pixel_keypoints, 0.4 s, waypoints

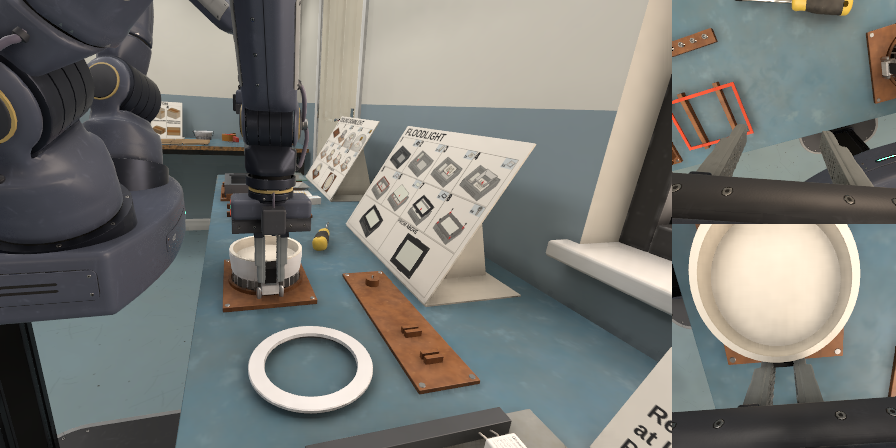R -100 75 557, -6 95 31, 96 -3 27, 18. L -183 -174 825, -5 95 31, -10 30 -95, 74. Base. Camera 293, 6 -95 -31

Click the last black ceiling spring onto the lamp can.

R435457500418572496451569502 L418302501412388499425382500 B500500500
